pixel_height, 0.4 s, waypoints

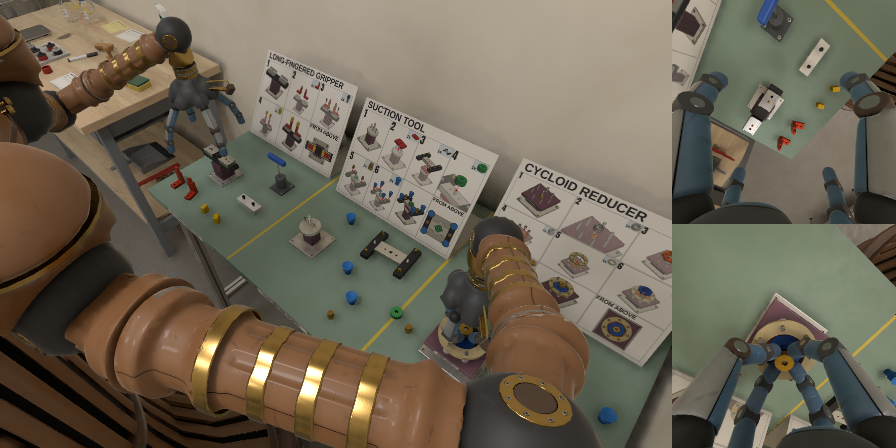R 230 806 433, 0 100 -1, -59 1 81, 22, tips 0 -20 178, 21 -1 177, 1 21 177, -20 1 177. L -415 685 1018, 0 100 0, 59 0 -81, 195, tips 0 110 179, 110 0 179, 0 -110 179, -110 0 179. Base. Camera 900, -4 73 68, 100 6 0

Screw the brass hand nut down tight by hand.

R465328093500587500485t500513493i483502490m497482489r517498490 L206132214500500500500 B500500500
